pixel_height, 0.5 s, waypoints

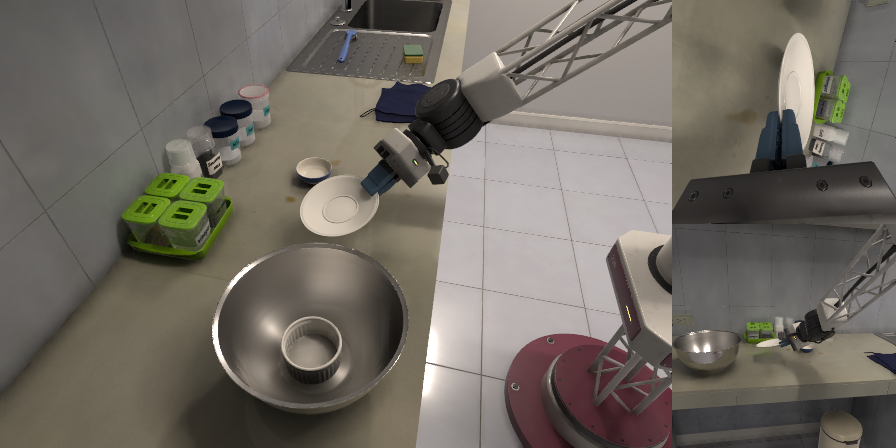R 56 481 620, -73 58 -36, -52 -82 -26, 2. Camera 592, -2 68 74, 100 2 0

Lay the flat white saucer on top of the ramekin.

R369171166504502490498
